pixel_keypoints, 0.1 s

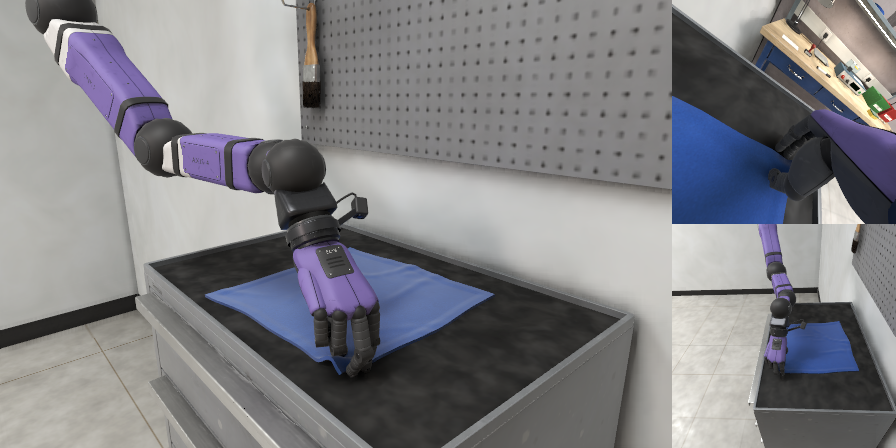R 17 156 567, 0 95 31, 49 27 -83, 25, tips 15 27 122, 23 67 123, 6 67 123, -9 32 78, -18 32 71. Base. Camera 321, -2 -96 -27

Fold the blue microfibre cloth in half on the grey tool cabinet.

R511555509503682503519706514t500504500i500496500m500496500r500500499l500500501 B500500500
